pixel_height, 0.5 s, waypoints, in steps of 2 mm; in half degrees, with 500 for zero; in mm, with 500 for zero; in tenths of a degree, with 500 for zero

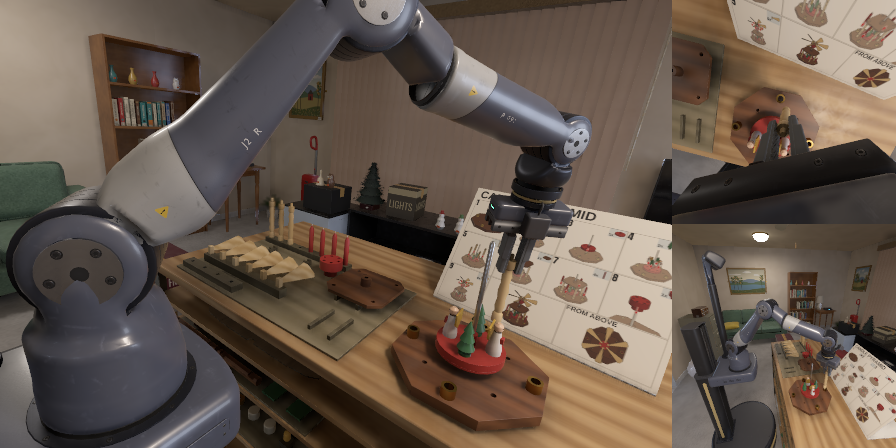R 321 222 541, 2 98 17, 99 0 -12, 16. Base. Camera 1287, 2 30 95, 100 -7 0

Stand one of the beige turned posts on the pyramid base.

R526289521500500500495 B500500500
